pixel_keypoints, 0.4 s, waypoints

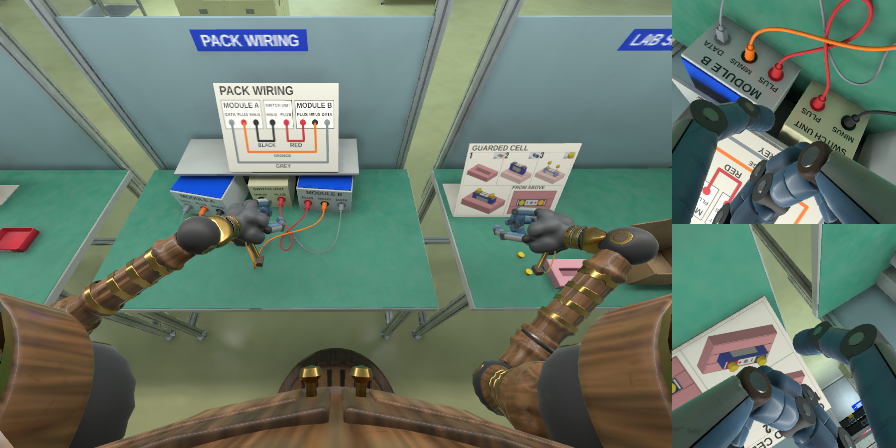R 542 5 805, -31 -15 94, -30 -92 -24, 0, tips 0 35 115, 25 0 179, -1 -8 140, -25 0 179. L -205 -21 799, 30 -16 94, -29 92 25, 0, tips 0 -35 114, 25 0 179, -1 8 139, -25 0 179. Base. Head 0 56. Camera 878, 0 -56 -83

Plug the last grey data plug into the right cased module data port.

done
